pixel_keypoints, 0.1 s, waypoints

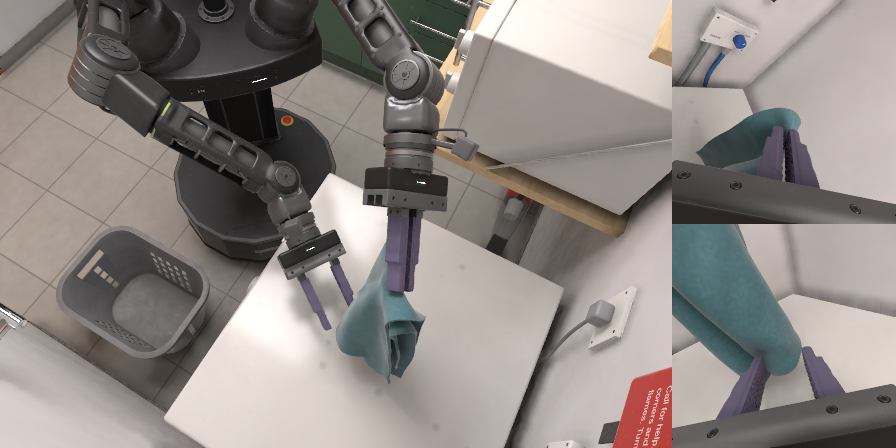R 6 163 890, 42 90 -4, -89 41 -21, 45. L 84 76 657, -7 100 -1, -79 -6 -61, 6. Camera 1810, 1 -44 -90

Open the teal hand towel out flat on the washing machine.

R477547499522626498489652498 L570448498558586500569585496
